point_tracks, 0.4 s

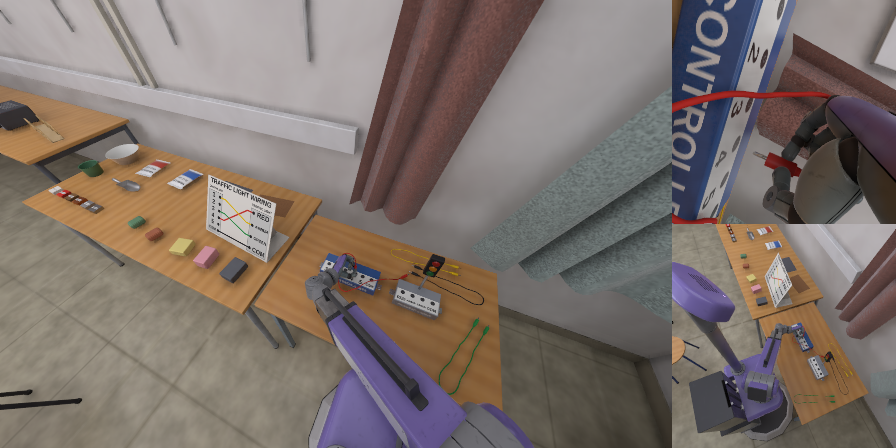R 91 185 948, 91 17 37, -12 -76 64, 0, tips 18 36 104, 19 58 104, 7 33 72, -8 28 67, -17 31 59. Base. Head 23 49. Camera 926, 0 -66 -75
0: (330.3, 263.8, 0.903)
1: (356.8, 268.8, 0.942)
2: (356.0, 264.6, 0.954)
3: (0.018, 0.036, 0.104)
4: (0.019, 0.058, 0.104)
5: (0.007, 0.033, 0.072)
6: (-0.008, 0.028, 0.067)
7: (-0.017, 0.031, 0.059)
base: (0.000, 0.000, 0.000)
head: (0.401, 0.849)

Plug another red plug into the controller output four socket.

0: (329.4, 265.6, 0.913)
1: (356.3, 269.8, 0.948)
2: (355.4, 265.6, 0.961)
3: (0.018, 0.038, 0.103)
4: (0.020, 0.053, 0.101)
6: (-0.008, 0.028, 0.065)
7: (-0.016, 0.031, 0.060)
head: (0.399, 0.849)
